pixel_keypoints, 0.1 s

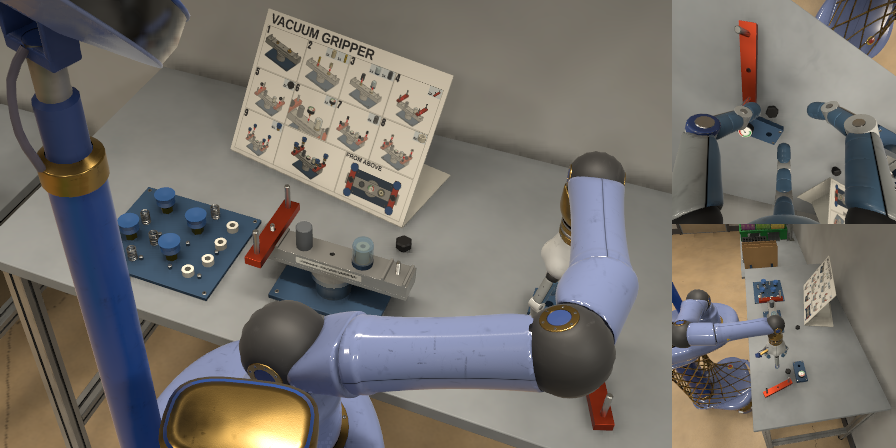R 339 125 1321, -1 73 68, -91 -29 30, 61, tips 0 -39 147, 33 19 147, -34 19 147. Base. Camera 1145, 1 -73 -68

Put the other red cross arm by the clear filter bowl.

R751554500764646503706628497t500500500i500500500m500500500
